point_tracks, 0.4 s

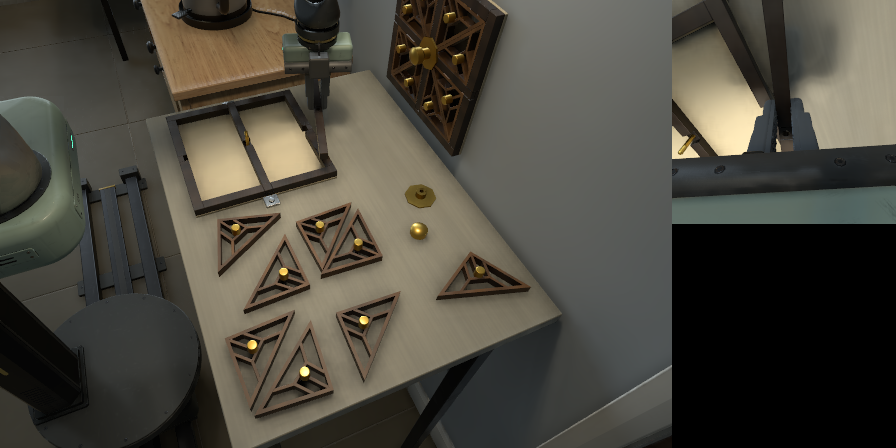R -34 -223 834, -3 61 79, 99 -6 9, 13. Camera 1403, 4 -62 -79
0: (316.3, 38.7, 0.739)
1: (307.2, 100.5, 0.833)
2: (325.2, 99.8, 0.836)

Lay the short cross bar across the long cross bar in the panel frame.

0: (299.9, 40.4, 0.727)
1: (296.3, 102.0, 0.822)
2: (307.1, 103.7, 0.820)
